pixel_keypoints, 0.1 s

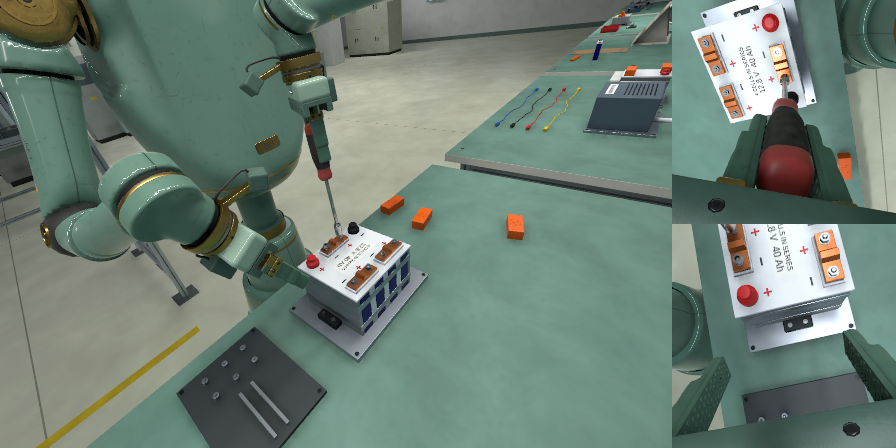R -90 66 468, 47 45 76, 72 30 -62, 94. L -27 -128 531, 21 83 52, -31 -44 84, 29. Base. Camera 504, -15 -81 -57

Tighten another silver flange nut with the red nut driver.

R384513499 L467283496483388490487397503
